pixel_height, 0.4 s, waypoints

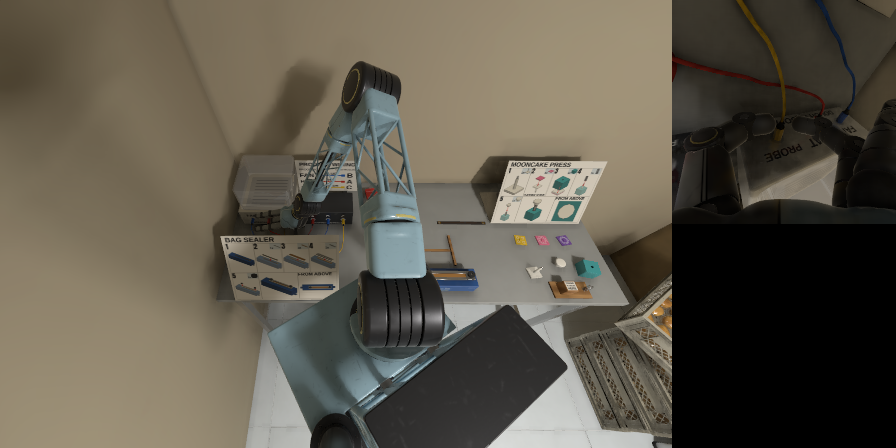R -237 1043 658, -48 86 19, -88 -45 -17, 19, tips 0 -23 158, 30 124 157, 0 20 160, -30 125 157. Base. Head -32 57. Camera 1091, 0 84 54, 100 0 0

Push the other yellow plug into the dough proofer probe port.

R291213188477476465500t500500500i500500500m500500500r500500500 B500500500
